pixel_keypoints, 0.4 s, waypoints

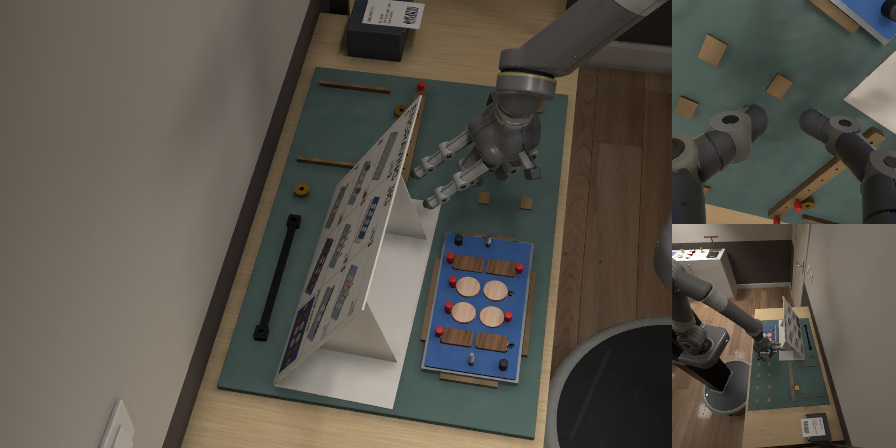R 265 -86 1826, -7 49 87, -94 25 -22, 23, tips 0 -24 176, 30 124 157, 0 22 179, -30 124 157. Base. Camera 1487, -4 -62 -78

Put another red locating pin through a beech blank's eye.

R626268555627325552602334552t500500500i500500500m500501500r500500500 B500500500
